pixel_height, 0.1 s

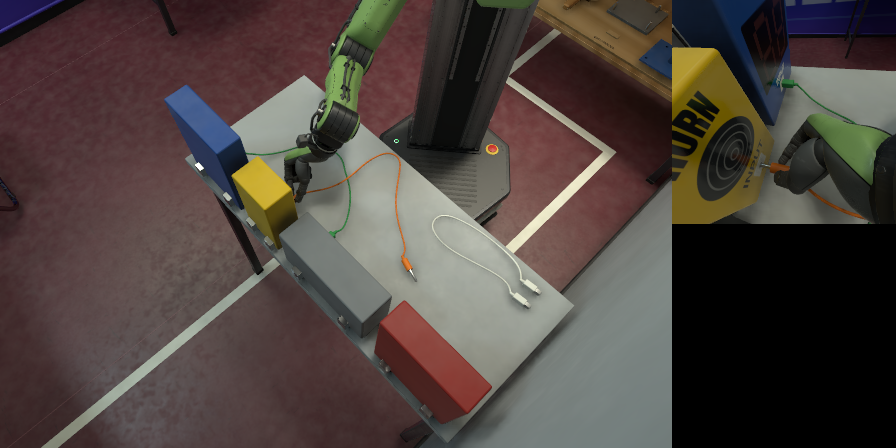R -123 976 549, -15 75 -64, -60 45 67, 3, tips 14 34 124, 16 59 126, 7 45 63, -10 43 56. Camera 1029, -3 90 44, 100 3 0

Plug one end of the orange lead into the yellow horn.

R295193053500500500503t500497500i500503500m500499501r500500501
